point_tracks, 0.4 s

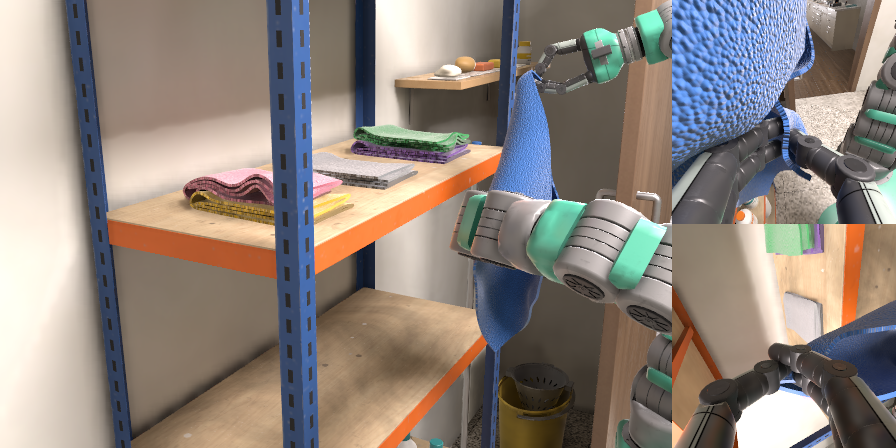R 358 -263 1281, -89 26 38, 28 96 -2, 0, tips 0 0 143, 12 -5 143, -12 6 148. L 338 48 1276, 51 17 85, 79 30 -53, 0, tips 0 8 146, 12 -4 147, -12 -6 148. Camera 1671, -1 -96 -28
0: (603.1, 53.3, 1.235)
1: (532.8, 71.6, 1.281)
2: (535.9, 82.3, 1.280)
3: (0.000, 0.000, 0.143)
4: (0.012, -0.005, 0.143)
5: (-0.012, 0.006, 0.148)
10: (503.5, 240.1, 1.174)
11: (529.2, 251.7, 1.270)
12: (518.8, 248.2, 1.281)
13: (0.000, 0.008, 0.146)
14: (0.012, -0.004, 0.147)
15: (-0.012, -0.006, 0.148)

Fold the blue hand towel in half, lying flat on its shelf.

0: (601.0, 76.1, 1.268)
1: (534.5, 100.8, 1.311)
2: (537.7, 108.5, 1.300)
3: (0.000, 0.025, 0.125)
4: (0.012, -0.023, 0.131)
5: (-0.012, -0.021, 0.132)
10: (500.2, 233.4, 1.140)
11: (517.2, 256.0, 1.240)
12: (506.9, 251.2, 1.250)
13: (0.000, -0.026, 0.123)
14: (0.012, 0.023, 0.131)
15: (-0.012, 0.021, 0.131)
